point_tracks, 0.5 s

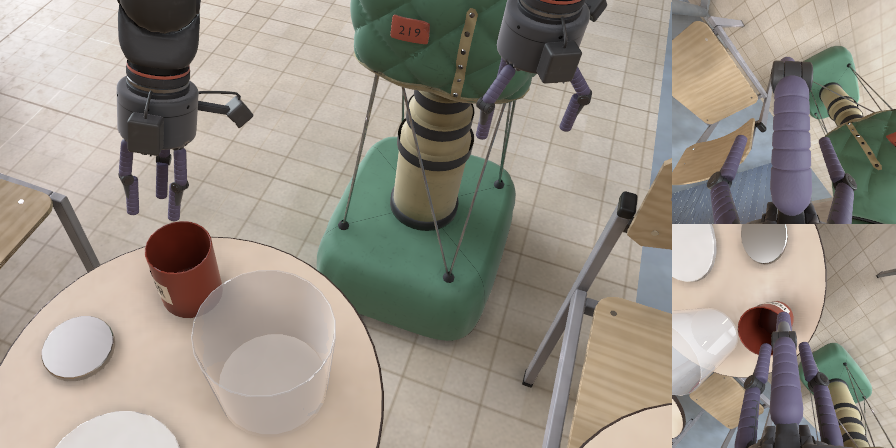R -212 -27 740, -18 80 57, -85 -42 32, 40. L 213 -128 746, -1 63 78, -93 -30 23, 102. Camera 1436, 1 -63 -78
0: (157.0, 107.3, 0.672)
1: (175.0, 210.2, 0.731)
2: (136.2, 189.5, 0.750)
10: (541.2, 27.4, 0.653)
11: (464.4, 102.2, 0.760)
12: (566.4, 128.6, 0.732)

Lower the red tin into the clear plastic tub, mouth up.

0: (157.1, 110.6, 0.675)
1: (174.7, 213.1, 0.733)
2: (136.1, 192.4, 0.753)
10: (541.1, 27.4, 0.653)
11: (464.4, 102.2, 0.760)
12: (566.3, 128.7, 0.732)
